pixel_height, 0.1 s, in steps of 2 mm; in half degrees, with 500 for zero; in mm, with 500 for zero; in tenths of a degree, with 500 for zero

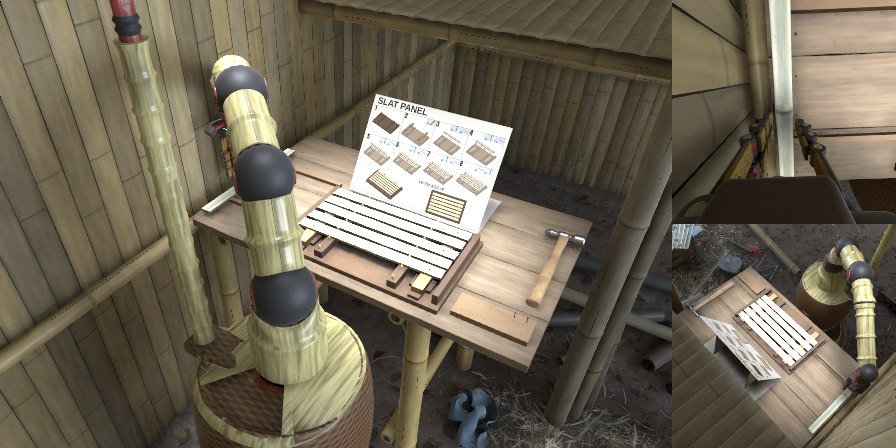R -314 858 1403, 0 100 -2, 84 -1 -54, 37. Base. Camera 1713, -1 61 80, 100 2 0

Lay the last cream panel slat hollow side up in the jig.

R245168421500500500500 B500500500
